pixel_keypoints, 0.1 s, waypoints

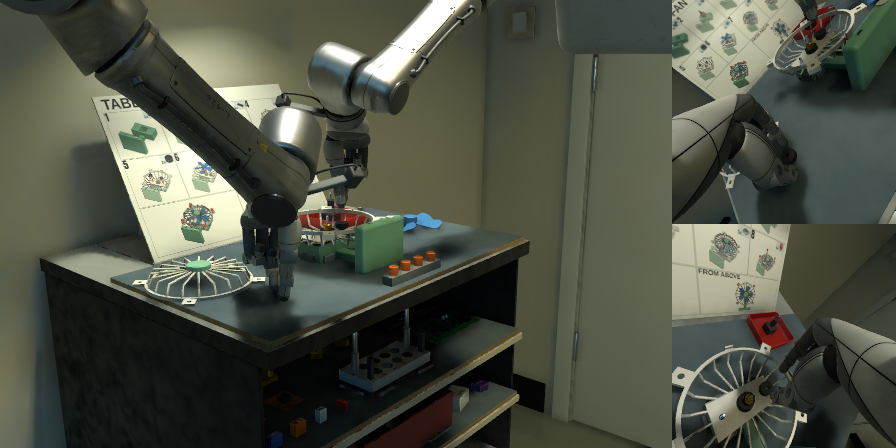R 10 -46 1172, 2 97 26, 16 -26 95, 12, tips 15 30 134, 17 69 135, 7 47 71, -11 45 62. L -79 83 977, 2 97 25, 38 22 -90, 17, tips 15 -27 134, 16 -75 135, 7 -46 80, -11 -44 71. Camera 346, -2 -97 -25

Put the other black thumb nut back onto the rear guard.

R536319548540425545533420548t500499500i500502500m499500508r500499508 L439462500447593502440583498t500500500i501499500m500500500r500500500
